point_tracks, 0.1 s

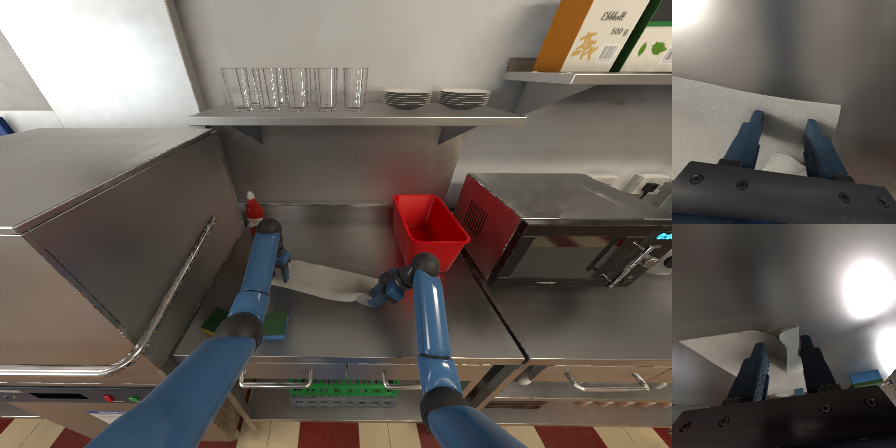R 127 247 755, -54 59 61, -28 55 -79, 37. L -215 199 846, 0 82 58, -96 -16 21, 47. Camera 664, 0 -82 -58
0: (398.0, 281.0, 0.682)
1: (374.1, 289.7, 0.777)
2: (371.5, 303.4, 0.732)
10: (273.2, 252.2, 0.777)
11: (270.2, 273.9, 0.853)
12: (286.2, 277.6, 0.839)

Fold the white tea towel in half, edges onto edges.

0: (397.8, 280.8, 0.683)
1: (373.8, 290.4, 0.775)
2: (371.6, 302.4, 0.736)
10: (273.2, 252.6, 0.778)
11: (270.3, 274.3, 0.855)
12: (286.3, 277.9, 0.840)
